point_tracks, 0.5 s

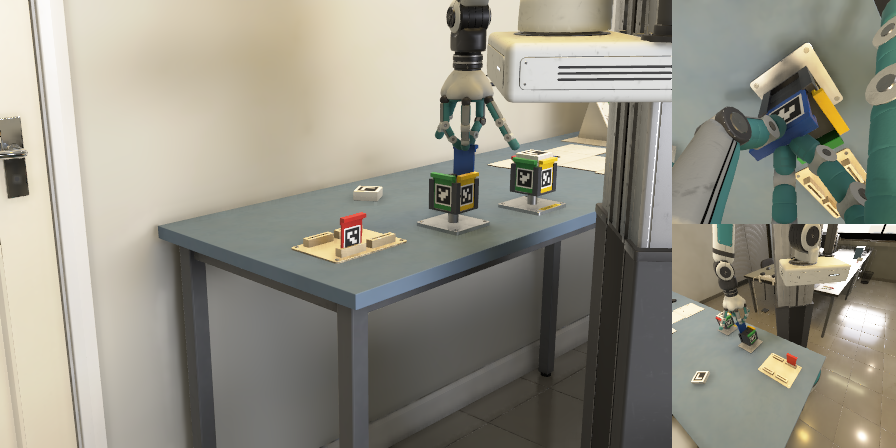R 266 -167 1725, 2 96 27, -73 20 -66, 8, tips 0 -11 146, 97 -32 142, 7 10 146, -7 10 146, -97 -32 142. Base. Camera 1292, -2 -96 -27
0: (466.2, 82.7, 1.692)
1: (469.0, 140.7, 1.734)
2: (460.6, 142.6, 1.716)
3: (0.000, -0.011, 0.146)
4: (0.097, -0.032, 0.142)
5: (0.007, 0.010, 0.146)
6: (-0.007, 0.010, 0.146)
7: (-0.097, -0.032, 0.142)
base: (0.000, 0.000, 0.000)

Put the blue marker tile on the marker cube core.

0: (466.1, 96.4, 1.699)
1: (470.2, 153.6, 1.744)
2: (459.1, 156.2, 1.720)
3: (0.000, 0.018, 0.123)
4: (0.100, -0.033, 0.139)
5: (-0.004, -0.016, 0.126)
6: (0.003, -0.015, 0.128)
7: (-0.099, -0.032, 0.140)
